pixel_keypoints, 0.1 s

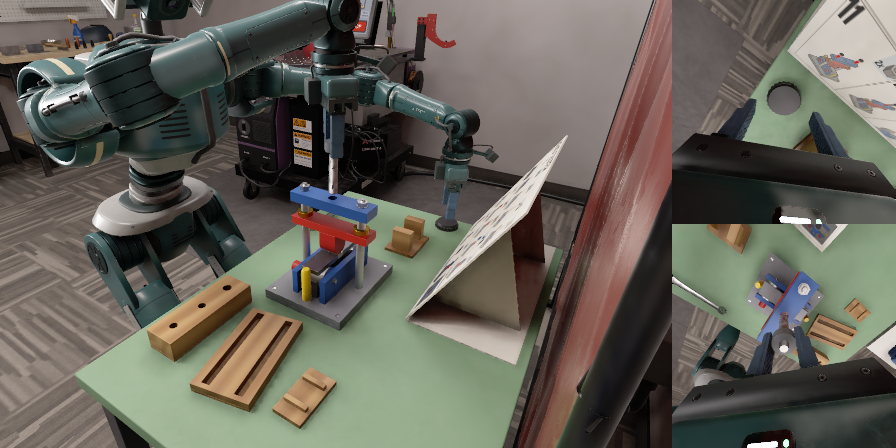R -4 -131 711, -1 87 49, 26 47 -84, 29. L 280 -42 1041, -1 88 48, -14 48 -87, 75. Base. Camera 522, 1 -87 -49

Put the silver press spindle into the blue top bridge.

R497278503495384486498390520 L618405500 B500500500
